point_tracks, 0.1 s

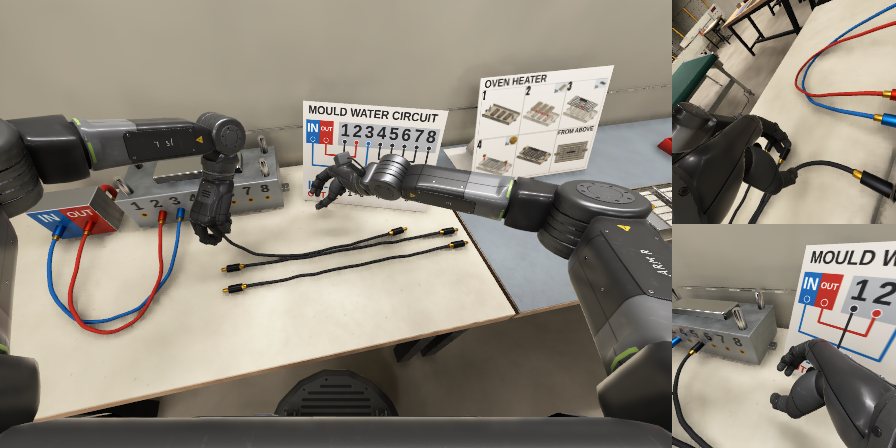R -46 -67 682, -63 57 53, -19 -78 60, 34, tips 14 23 125, 24 71 125, 6 72 125, -10 40 66, -21 39 60. L -270 11 617, 1 55 84, 37 -78 51, 31, tips 15 -24 124, 24 -70 125, 6 -70 126, -10 -40 66, -21 -39 59. Base. Head 0 52. Camera 591, 0 -61 -79
0: (347.5, 165.2, 0.618)
1: (318.7, 204.6, 0.666)
2: (315.5, 189.6, 0.698)
3: (0.014, 0.023, 0.125)
4: (0.024, 0.071, 0.125)
5: (0.006, 0.072, 0.125)
6: (-0.010, 0.040, 0.066)
7: (-0.021, 0.039, 0.060)
10: (196.2, 194.9, 0.516)
11: (225.7, 219.2, 0.629)
12: (212.8, 236.4, 0.604)
13: (0.015, -0.024, 0.124)
14: (0.024, -0.070, 0.125)
15: (0.006, -0.070, 0.126)
16: (-0.010, -0.040, 0.066)
17: (-0.021, -0.039, 0.059)
base: (0.000, 0.000, 0.000)
head: (-0.001, 0.909)

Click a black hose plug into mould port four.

0: (347.5, 165.1, 0.618)
1: (318.6, 204.5, 0.666)
2: (315.5, 189.5, 0.698)
3: (0.015, 0.023, 0.125)
4: (0.024, 0.072, 0.126)
5: (0.006, 0.071, 0.126)
10: (203.0, 199.8, 0.512)
11: (227.9, 224.8, 0.625)
12: (217.7, 242.7, 0.596)
15: (0.006, -0.070, 0.125)
